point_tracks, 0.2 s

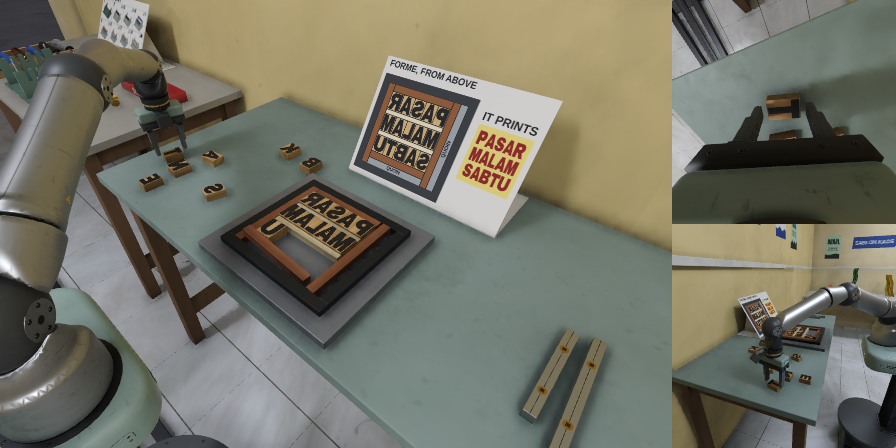R -465 -217 1094, 0 75 66, 83 -37 41, 62. Base. Camera 587, -1 -75 -66
0: (156.8, 105.6, 1.015)
1: (155.0, 150.3, 1.077)
2: (184.3, 142.1, 1.111)
base: (0.000, 0.000, 0.000)

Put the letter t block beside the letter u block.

0: (157.4, 107.4, 1.018)
1: (155.6, 151.9, 1.080)
2: (184.7, 143.6, 1.114)
